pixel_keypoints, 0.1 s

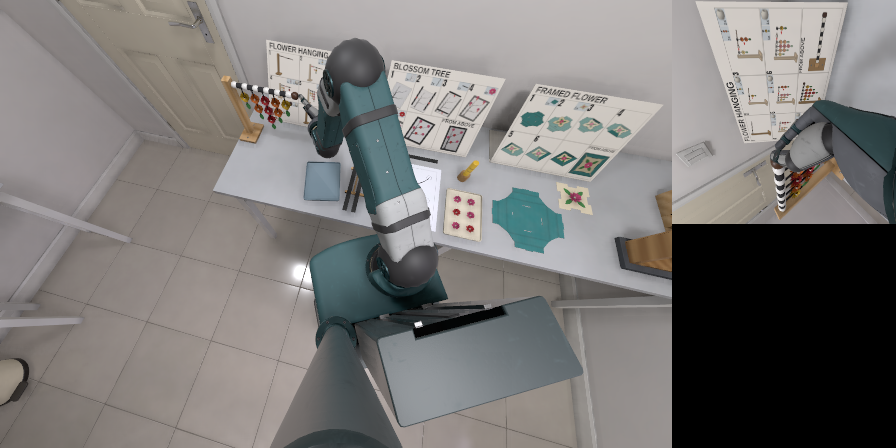R -120 -451 809, -59 -80 -10, 15 -23 96, 0, tips 16 38 124, 16 54 125, 6 43 74. Base. Camera 836, 0 -36 -93

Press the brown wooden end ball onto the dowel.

Rt500498501i500503501m500500501 B500500500
